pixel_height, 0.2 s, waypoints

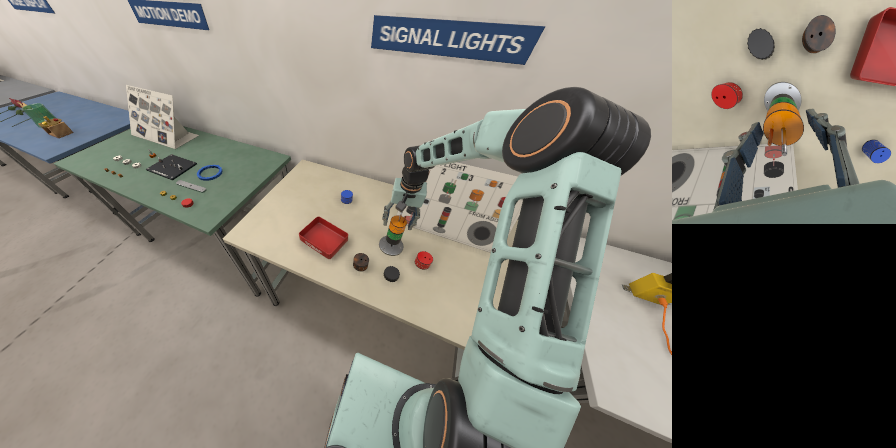R 228 617 540, 1 100 6, -97 0 24, 77. Base. Camera 762, 0 76 65, 100 0 0

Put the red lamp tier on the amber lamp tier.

R399216177 B500500500
